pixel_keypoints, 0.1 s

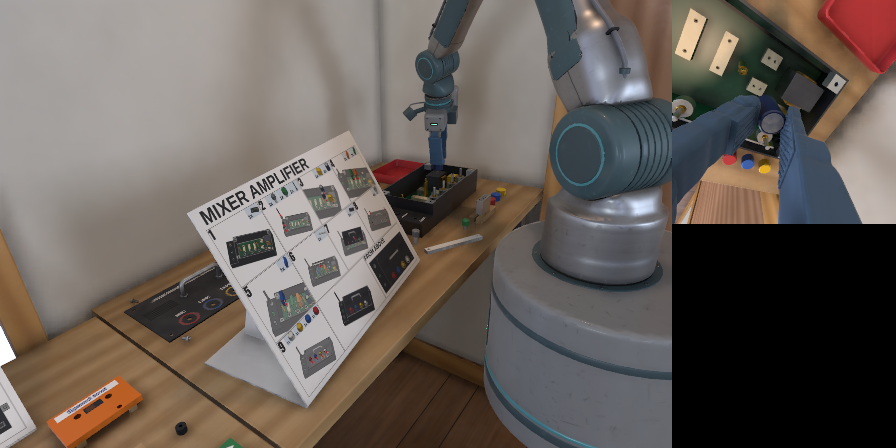R 273 -182 1186, 17 75 64, 33 -66 68, 24. Base. Camera 1282, -7 -90 -43

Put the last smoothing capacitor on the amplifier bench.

R600331499599396507601390493 B500500500
